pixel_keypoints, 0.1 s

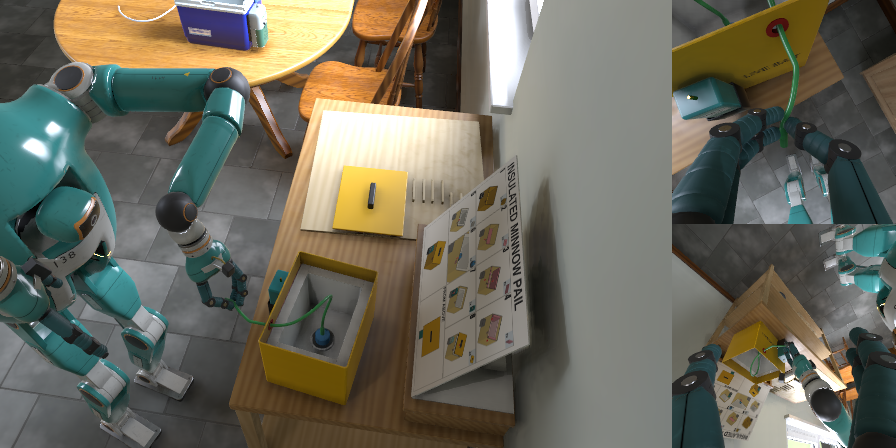R -387 137 819, 22 44 87, -71 -55 45, 126, tips 0 -75 146, 12 74 147, -12 74 147. L -211 155 1130, 31 75 58, -66 61 -44, 1, tips 0 9 146, 12 -8 148, -12 -10 146. Base. Camera 1942, 0 -64 -77

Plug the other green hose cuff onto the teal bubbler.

R179596500 L361529500384596503389590500t500483491i500515493m500511495
